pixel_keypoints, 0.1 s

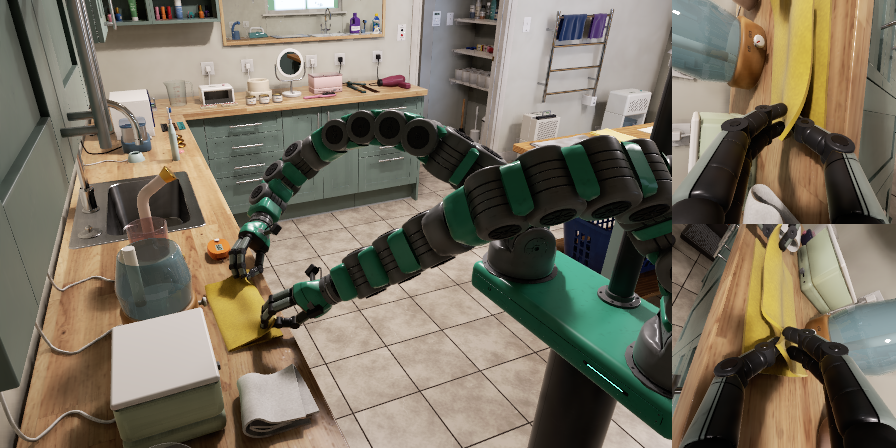R -224 121 1172, -16 76 -63, -55 -60 -58, 0, tips 0 -8 146, 12 6 148, -12 9 146. L -140 200 1009, -83 45 33, 55 60 58, 0, tips 0 9 146, 12 -4 148, -12 -4 148. Camera 1527, -1 -90 -44

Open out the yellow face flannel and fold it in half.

R422518504412578504406572504t500523487i500479489m500486494 L481610506437648504431641504t500475487i500520490m500519490
